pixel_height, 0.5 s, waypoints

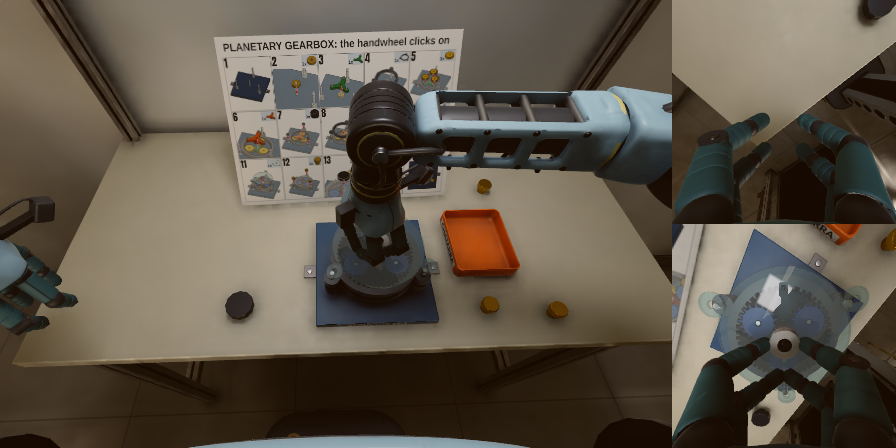R 51 434 258, 3 100 -2, 52 -3 -85, 26, tips 18 -20 131, 19 22 131, -19 6 126, -19 -6 126. L -374 403 157, 0 100 0, 77 0 -64, 28, tips 19 22 131, 19 -23 131, -19 -22 131, -19 21 131. Base. Head -1 56. Camera 537, 0 83 56, 100 0 0

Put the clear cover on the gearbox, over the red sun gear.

R367246100502502502485t500513496i500478492m500496498r500504498 L044299134500500500501t500501500i500500500m500500500r500500500 B500500500
